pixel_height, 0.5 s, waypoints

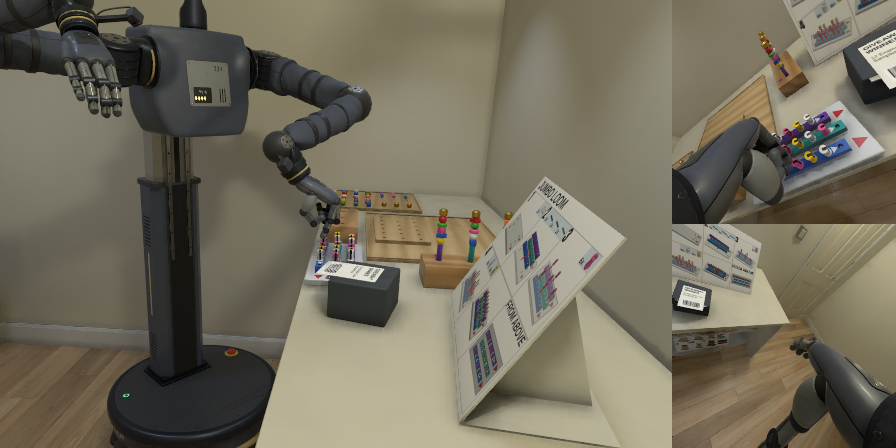R -396 59 881, 0 100 0, 59 0 -81, 96, tips 15 -30 113, 21 123 113, 4 124 114, -13 124 110, -29 118 91. L -18 330 1134, 0 100 -1, -100 0 -6, 0, tips 21 -44 81, 17 -48 125, 6 -44 75, -10 -40 66, -22 -38 60. Base. Camera 410, 1 26 97, 100 -4 0

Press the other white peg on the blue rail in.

R102112351t500500500i500500500m500499500r500500500l500501499 L322229082500500500500t500500500i500500500m500500501r500500500l500500500 B500500500
